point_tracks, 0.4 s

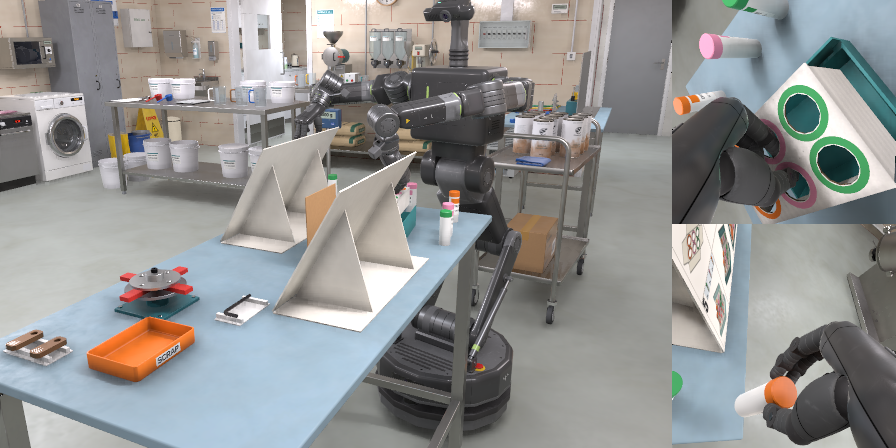R -87 -266 1981, 1 95 30, -78 20 -60, 23, tips 15 28 124, 24 65 125, 6 66 126, -10 43 56, -22 42 51. L 128 -82 1631, -40 62 68, -87 -50 -5, 0, tips 15 -42 123, 16 -54 125, 7 -44 65, -10 -43 57, -22 -41 53. Base. Camera 1380, -1 -95 -30
0: (308.3, 107.6, 1.945)
1: (314.3, 143.1, 1.994)
2: (304.0, 144.6, 1.968)
3: (0.015, 0.028, 0.124)
4: (0.024, 0.065, 0.125)
5: (0.006, 0.066, 0.126)
6: (-0.010, 0.043, 0.056)
7: (-0.022, 0.042, 0.051)
10: (402.1, 163.6, 1.550)
11: (378.4, 191.6, 1.631)
12: (384.6, 195.2, 1.632)
13: (0.015, -0.042, 0.123)
14: (0.016, -0.054, 0.125)
15: (0.007, -0.044, 0.065)
16: (-0.010, -0.043, 0.057)
17: (-0.022, -0.041, 0.053)
base: (0.000, 0.000, 0.000)

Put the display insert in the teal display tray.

0: (308.3, 107.6, 1.945)
1: (312.5, 143.3, 1.990)
2: (305.8, 144.3, 1.973)
3: (0.016, 0.045, 0.119)
4: (0.023, 0.058, 0.123)
5: (0.006, 0.056, 0.122)
6: (-0.010, 0.042, 0.056)
10: (401.9, 170.8, 1.557)
11: (378.3, 198.3, 1.638)
12: (384.5, 201.9, 1.639)
13: (0.016, -0.047, 0.122)
14: (0.018, -0.050, 0.124)
17: (-0.021, -0.041, 0.052)
